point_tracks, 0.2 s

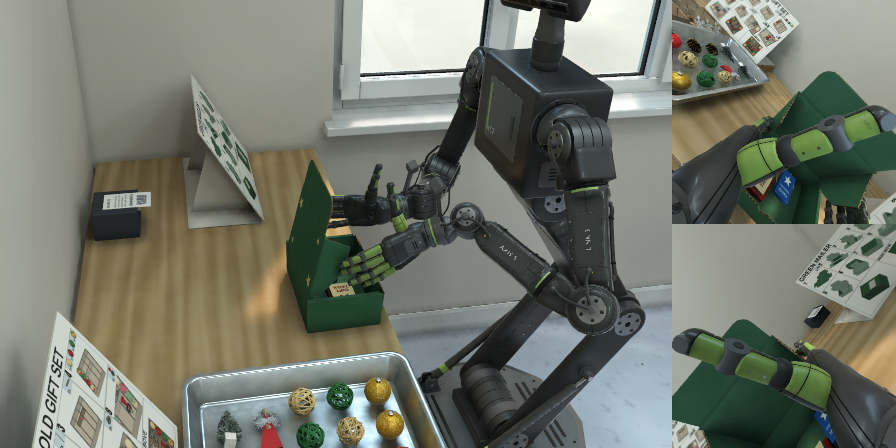R 6 -6 1645, -54 43 -73, -84 -28 46, 96, tips 122 2 32, 26 141 99, 10 141 113, -17 141 101, -37 117 93. L 58 33 1590, -73 -6 68, 57 -60 56, 96, tips 122 -1 32, 26 -142 99, 6 -143 112, -18 -145 97, -38 -123 85. Base. Camera 1791, 2 -86 -51
0: (366.0, 197.9, 1.732)
1: (360.8, 227.7, 1.619)
2: (315.7, 212.7, 1.672)
3: (0.122, 0.002, 0.032)
4: (0.026, 0.141, 0.099)
5: (0.010, 0.141, 0.113)
6: (-0.017, 0.141, 0.101)
7: (-0.037, 0.117, 0.093)
10: (408.1, 243.0, 1.509)
11: (377.4, 222.1, 1.623)
12: (347.0, 255.7, 1.557)
13: (0.122, -0.001, 0.032)
14: (0.026, -0.142, 0.099)
15: (0.006, -0.143, 0.112)
16: (-0.018, -0.145, 0.097)
17: (-0.038, -0.123, 0.085)
base: (0.000, 0.000, 0.000)

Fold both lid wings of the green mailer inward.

0: (367.0, 199.0, 1.734)
1: (362.4, 229.1, 1.620)
2: (317.1, 213.9, 1.672)
3: (0.122, 0.000, 0.031)
4: (0.027, 0.142, 0.099)
5: (0.006, 0.141, 0.113)
6: (-0.017, 0.140, 0.102)
7: (-0.033, 0.113, 0.096)
10: (408.5, 244.2, 1.510)
11: (378.0, 223.2, 1.625)
12: (347.6, 256.7, 1.560)
13: (0.122, 0.000, 0.031)
14: (0.026, -0.141, 0.099)
15: (0.005, -0.140, 0.114)
17: (-0.038, -0.123, 0.084)
